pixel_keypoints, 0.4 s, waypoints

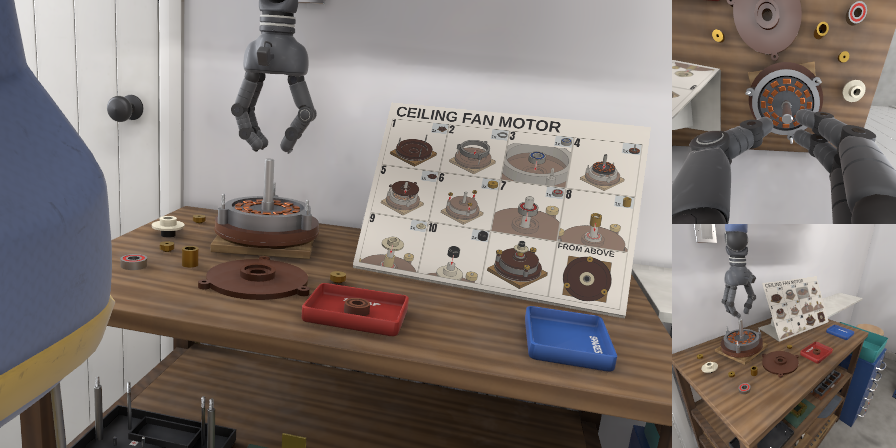R -110 -148 1120, -7 96 27, -97 -13 22, 28, tips 0 -26 177, 15 25 178, -15 25 179. Base. Camera 350, 7 -96 -26

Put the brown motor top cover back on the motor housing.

R439267500473378492402367508t500450504i500550504m500551503
